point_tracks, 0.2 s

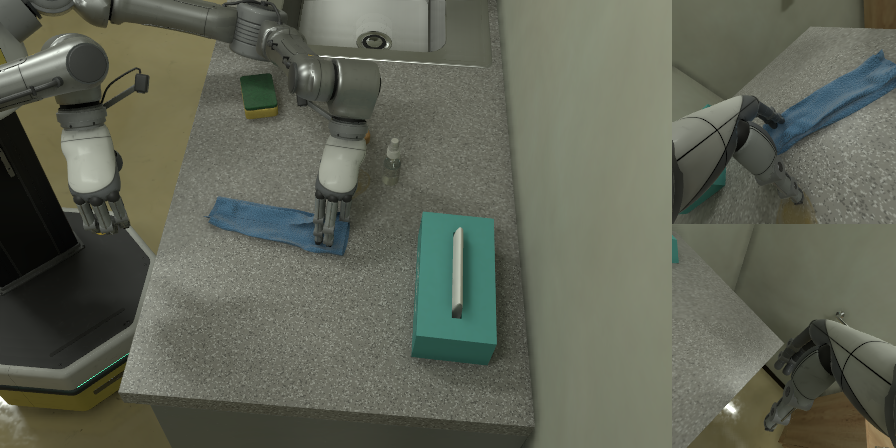R -326 -12 1053, -2 60 80, 18 79 -59, 58, tips 8 -12 132, 25 62 135, 7 61 135, -11 62 132. L -10 -24 1240, -2 58 81, 18 -80 57, 104, tips 9 10 133, 25 -112 135, 6 -113 135, -11 -51 126. Camera 1003, 2 -59 -81
0: (97.2, 161.0, 0.957)
1: (117.2, 194.8, 1.076)
2: (117.2, 235.5, 1.031)
3: (0.008, -0.012, 0.132)
4: (0.025, 0.062, 0.135)
5: (0.007, 0.061, 0.135)
6: (-0.011, 0.062, 0.132)
10: (330.1, 165.4, 1.142)
11: (335.5, 182.5, 1.276)
12: (322.5, 237.9, 1.205)
13: (0.009, 0.010, 0.133)
14: (0.025, -0.112, 0.135)
15: (0.006, -0.113, 0.135)
16: (-0.011, -0.051, 0.126)

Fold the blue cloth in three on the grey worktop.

0: (96.8, 160.2, 0.958)
1: (116.9, 194.1, 1.076)
2: (116.9, 234.7, 1.031)
3: (0.009, -0.013, 0.133)
10: (327.6, 164.0, 1.141)
11: (333.3, 180.8, 1.274)
12: (320.2, 236.2, 1.205)
13: (0.008, 0.010, 0.133)
15: (0.006, -0.112, 0.135)
16: (-0.011, -0.052, 0.126)
